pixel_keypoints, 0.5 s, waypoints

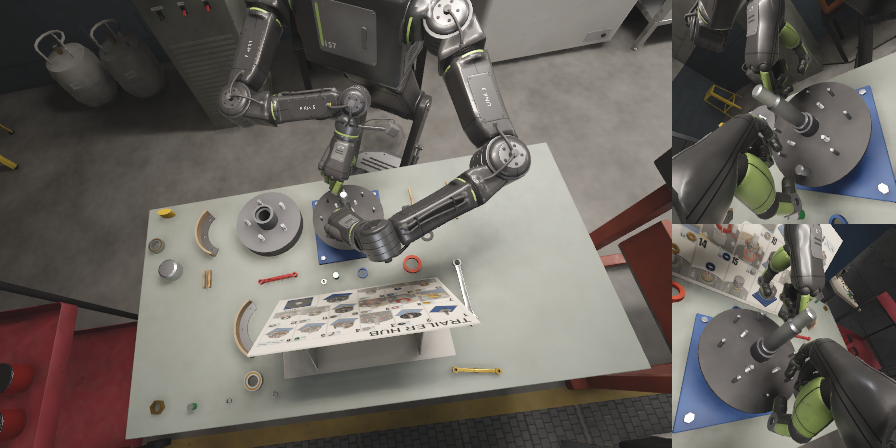R 16 -103 915, 1 42 91, -42 83 -38, 14, tips 17 26 106, 17 67 108, 6 43 72, -10 40 61, -22 39 56. L 30 29 852, 0 42 91, 60 72 -34, 20, tips 17 -22 107, 17 -71 108, 6 -43 72, -10 -41 63, -21 -40 58. Base. Camera 1761, -11 -40 -91

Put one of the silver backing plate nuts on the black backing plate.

R472341412480382425474401420t500500500i500500500m500500501r500500504l500500503 L509454382512502399503486398t500500500i500500500m500500501r500500503l500501501 B500500500
